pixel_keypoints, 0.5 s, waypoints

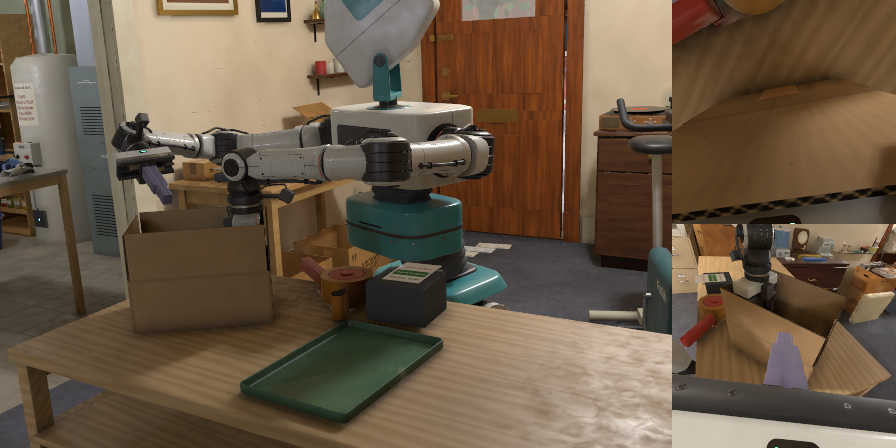R -366 -58 1600, 50 57 -65, -85 18 -50, 0. L -167 136 1497, 6 97 24, 7 24 -97, 119. Base. Camera 517, -6 -97 -24

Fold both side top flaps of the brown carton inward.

R312415500 L405392474409495473412472476 B500500500
